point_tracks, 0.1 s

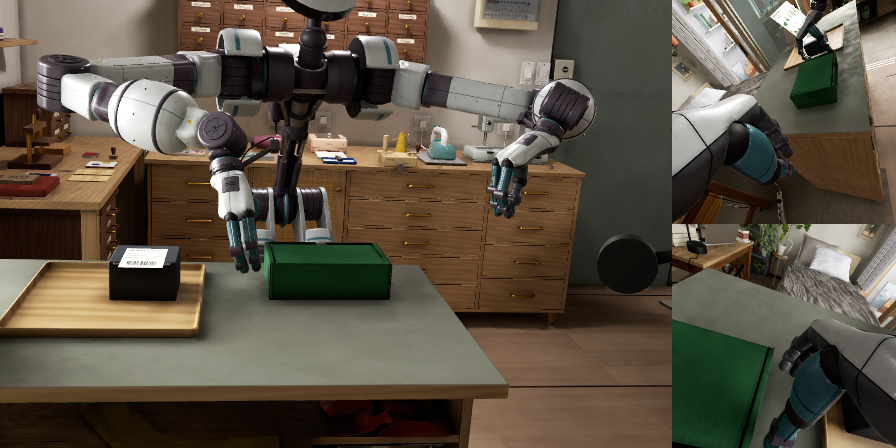R -162 63 1491, 19 94 28, 1 28 -96, 86, tips 14 -15 151, 30 91 155, 6 92 155. L 356 -34 1608, -12 97 19, 74 -4 67, 5, tips 21 -45 154, 30 -71 155, 6 -70 154. Base. Camera 1361, 6 -97 -24
0: (237.4, 196.5, 1.458)
1: (253.7, 247.0, 1.542)
2: (248.7, 264.5, 1.440)
3: (0.014, -0.015, 0.151)
4: (0.030, 0.091, 0.155)
5: (0.006, 0.092, 0.155)
10: (514.8, 149.8, 1.586)
11: (508.7, 206.6, 1.617)
12: (501.7, 206.9, 1.600)
13: (0.021, -0.045, 0.154)
14: (0.030, -0.071, 0.155)
15: (0.006, -0.070, 0.154)
base: (0.000, 0.000, 0.000)

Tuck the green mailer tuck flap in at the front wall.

0: (247.1, 203.7, 1.466)
1: (263.0, 253.6, 1.550)
2: (258.2, 271.5, 1.448)
3: (0.015, -0.015, 0.150)
10: (514.8, 149.9, 1.586)
11: (508.6, 206.7, 1.617)
12: (501.7, 207.0, 1.601)
14: (0.030, -0.070, 0.154)
15: (0.006, -0.071, 0.154)
